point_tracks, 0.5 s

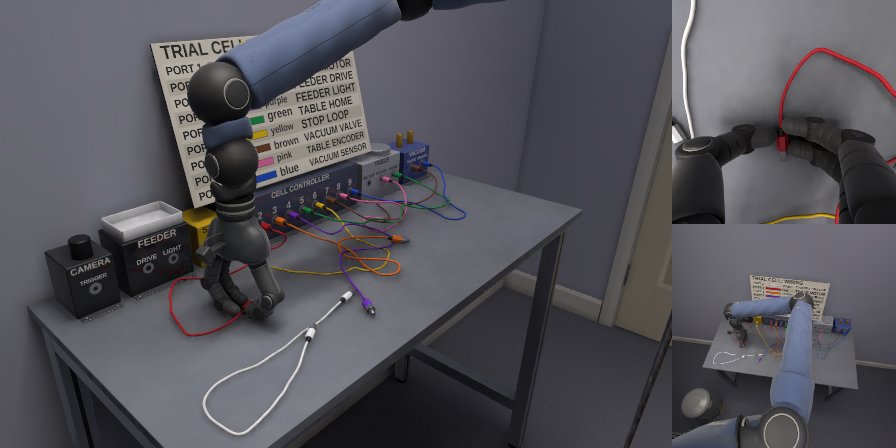R -155 146 888, -1 91 42, -84 -23 50, 9, tips 0 -20 159, 15 7 161, -15 17 160. Camera 505, 0 -91 -41
0: (237.7, 246.5, 0.838)
1: (249.2, 313.1, 0.881)
2: (236.1, 307.6, 0.895)
3: (0.000, -0.020, 0.159)
4: (0.015, 0.007, 0.161)
5: (-0.015, 0.017, 0.160)

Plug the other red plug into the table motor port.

0: (241.4, 229.8, 0.838)
1: (250.7, 296.4, 0.883)
2: (241.7, 292.8, 0.893)
3: (0.000, -0.001, 0.148)
4: (0.015, -0.007, 0.151)
5: (-0.015, 0.001, 0.152)
